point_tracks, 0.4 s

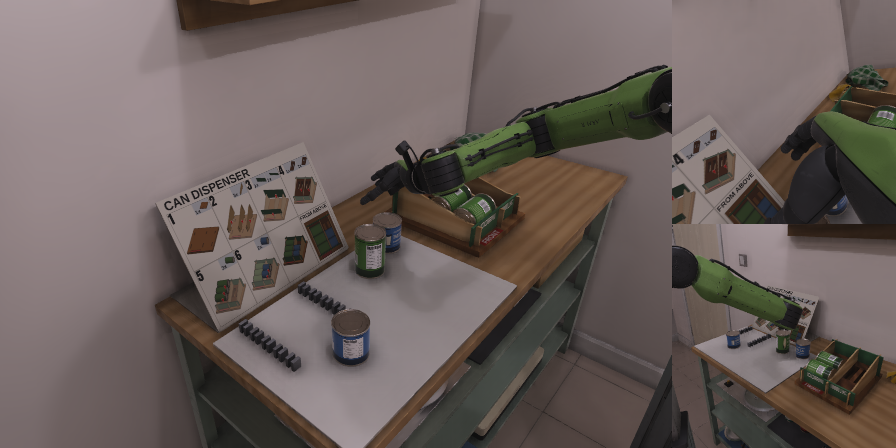R 81 -78 1111, -73 41 55, 33 -49 81, 86, tips 15 -4 125, 24 98 126, 6 97 125, -10 40 66. Base. Camera 1541, -2 -86 -52
0: (415.3, 162.7, 1.045)
1: (364.7, 199.1, 1.068)
2: (377.4, 178.2, 1.154)
3: (0.015, -0.004, 0.125)
4: (0.024, 0.098, 0.126)
5: (0.006, 0.097, 0.125)
6: (-0.010, 0.040, 0.066)
base: (0.000, 0.000, 0.000)

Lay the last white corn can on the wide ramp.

0: (413.8, 183.5, 1.070)
1: (364.4, 218.6, 1.092)
2: (376.9, 196.7, 1.178)
4: (0.024, 0.097, 0.125)
5: (0.006, 0.098, 0.125)
